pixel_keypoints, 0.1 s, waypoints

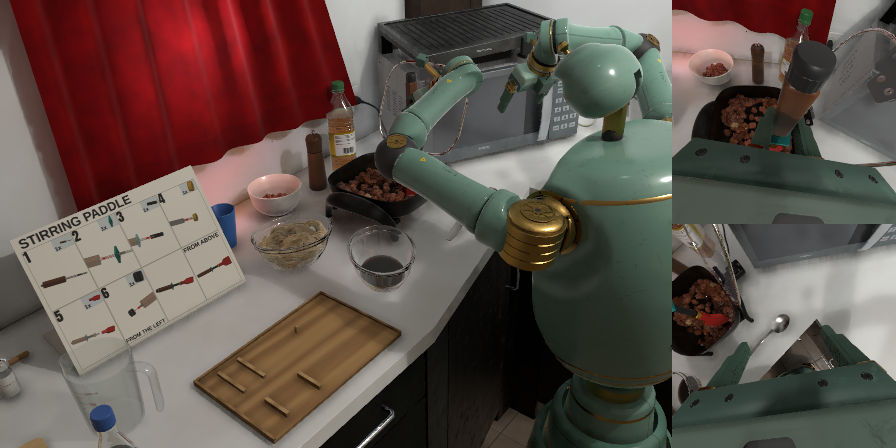R 453 -298 1620, -14 53 84, 91 -26 32, 98. L 190 -284 1651, -43 20 88, 80 -36 48, 26. Base. Camera 1801, -8 -86 -51

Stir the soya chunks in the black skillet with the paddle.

R701265500662325500702310500 L606300504578326497573330504 B500500499
